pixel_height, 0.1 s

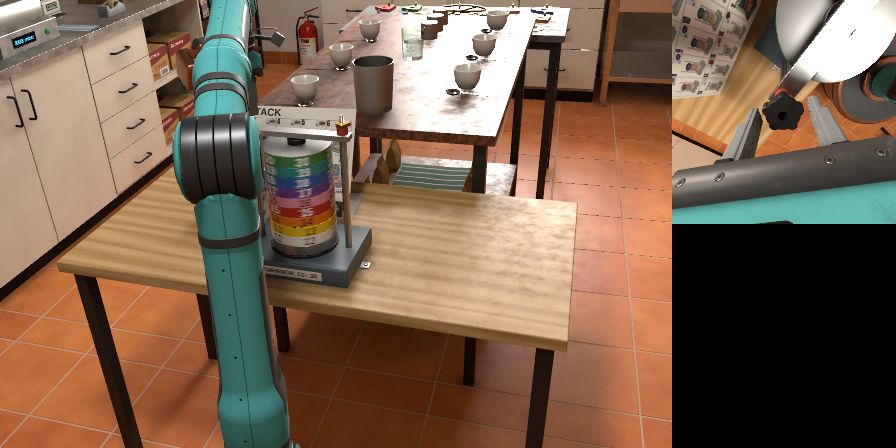R -222 501 1416, 0 100 0, 53 0 -85, 54. Base. Camera 876, -3 49 87, 100 6 0

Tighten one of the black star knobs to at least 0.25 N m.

R245104375500488500460 B500500500
